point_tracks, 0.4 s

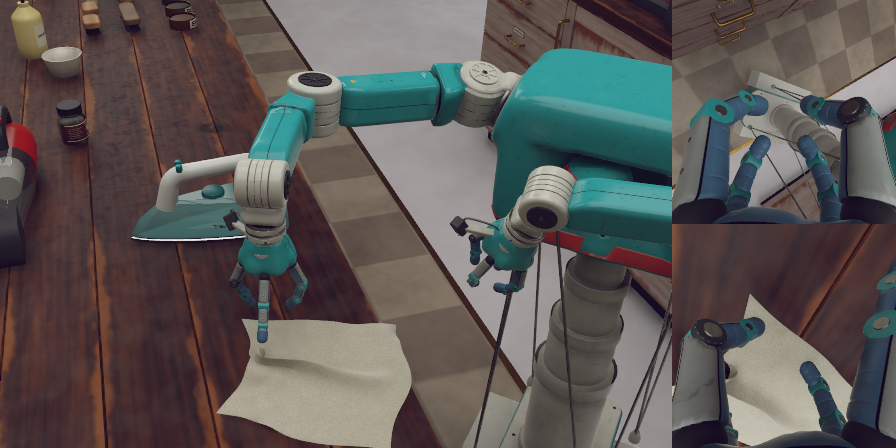R -102 119 1197, 0 82 57, 100 3 -4, 47, tips 0 -30 123, 93 0 111, 0 30 123, -93 0 112. L 241 77 1224, -22 52 83, -60 -74 31, 40, tips 0 27 123, 26 0 123, 0 -27 123, -26 0 123. Camera 819, 0 -82 -57
0: (265.1, 236.9, 1.128)
1: (248.0, 299.1, 1.198)
2: (290.7, 300.4, 1.195)
3: (0.000, -0.030, 0.123)
4: (0.093, 0.000, 0.111)
5: (0.000, 0.030, 0.123)
6: (-0.093, 0.000, 0.112)
10: (518.1, 233.0, 1.125)
11: (474.3, 257.1, 1.233)
12: (499.4, 286.0, 1.215)
13: (0.000, 0.027, 0.123)
14: (0.026, 0.000, 0.123)
15: (0.000, -0.027, 0.123)
16: (-0.026, 0.000, 0.123)

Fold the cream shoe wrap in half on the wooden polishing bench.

0: (265.1, 236.7, 1.128)
1: (247.8, 299.0, 1.198)
2: (290.9, 300.3, 1.195)
3: (0.000, -0.031, 0.123)
4: (0.096, 0.000, 0.108)
6: (-0.096, 0.000, 0.108)
10: (502.1, 234.0, 1.164)
11: (449.5, 230.3, 1.270)
12: (461.4, 265.3, 1.267)
14: (0.027, 0.000, 0.123)
16: (-0.027, 0.000, 0.123)
